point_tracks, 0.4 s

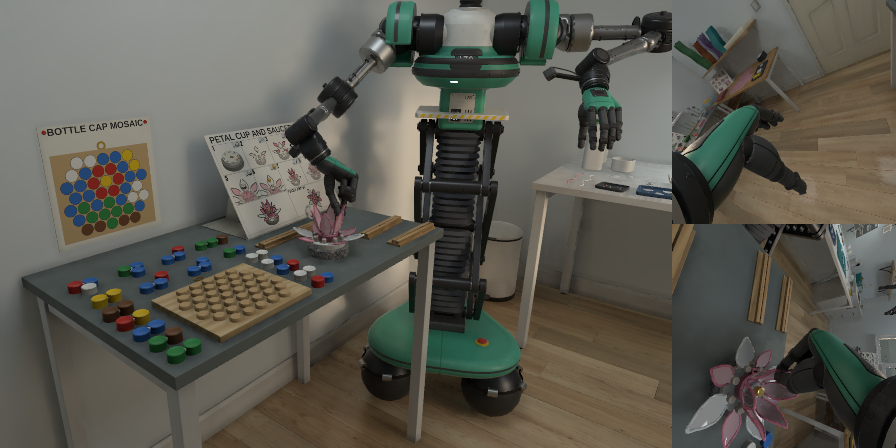R 15 -33 1251, 6 99 -10, 91 -1 42, 0, tips 15 38 125, 17 50 125, 7 45 63, -10 43 56, -22 42 51. L 596 -188 1177, -3 98 19, 18 -18 97, 96, tips 15 12 123, 21 -106 124, 4 -106 125, -13 -107 122, -28 -104 102. Base. Camera 476, 1 -95 -32
0: (338.2, 162.9, 1.263)
1: (337.3, 209.9, 1.246)
2: (344.5, 209.9, 1.255)
3: (0.015, 0.038, 0.125)
4: (0.017, 0.050, 0.125)
5: (0.007, 0.045, 0.063)
6: (-0.010, 0.043, 0.056)
7: (-0.022, 0.042, 0.051)
10: (594.2, 90.9, 1.154)
11: (580.4, 142.8, 1.233)
12: (595.4, 144.0, 1.121)
13: (0.015, 0.012, 0.123)
14: (0.021, -0.106, 0.124)
15: (0.004, -0.106, 0.125)
16: (-0.013, -0.107, 0.122)
17: (-0.028, -0.104, 0.102)
base: (0.000, 0.000, 0.000)

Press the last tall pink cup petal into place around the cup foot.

0: (338.3, 166.1, 1.265)
1: (337.3, 213.0, 1.249)
2: (344.5, 213.0, 1.257)
3: (0.018, 0.052, 0.120)
4: (0.018, 0.044, 0.122)
6: (-0.011, 0.043, 0.056)
7: (-0.021, 0.042, 0.051)
10: (594.1, 90.9, 1.154)
11: (580.4, 142.8, 1.233)
12: (595.4, 143.9, 1.121)
